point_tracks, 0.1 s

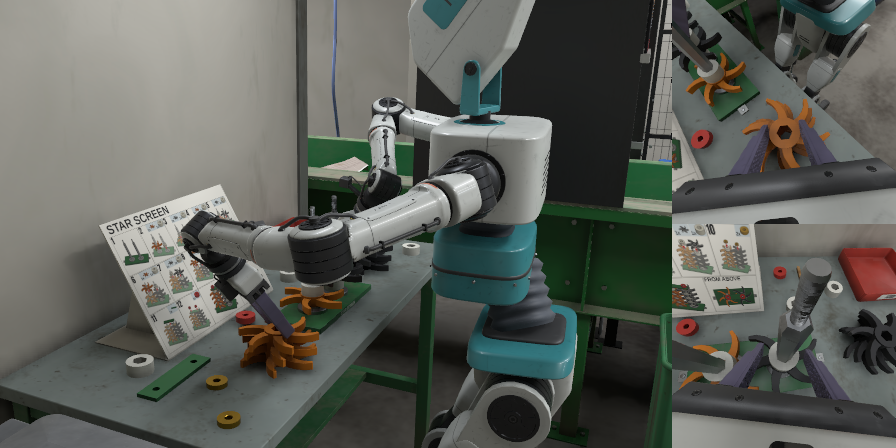R -6 90 1625, -45 68 58, 64 -21 74, 74. L -113 198 1305, 47 71 52, 54 23 -81, 55. Base. Camera 630, 1 -96 -27
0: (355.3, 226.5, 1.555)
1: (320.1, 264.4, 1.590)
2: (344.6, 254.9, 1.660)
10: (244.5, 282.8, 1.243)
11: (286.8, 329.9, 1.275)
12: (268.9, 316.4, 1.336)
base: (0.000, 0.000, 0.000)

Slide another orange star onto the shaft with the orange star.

0: (355.1, 217.4, 1.550)
1: (319.8, 255.6, 1.585)
2: (344.7, 246.5, 1.654)
10: (245.2, 271.9, 1.240)
11: (286.3, 318.2, 1.277)
12: (270.2, 307.0, 1.329)
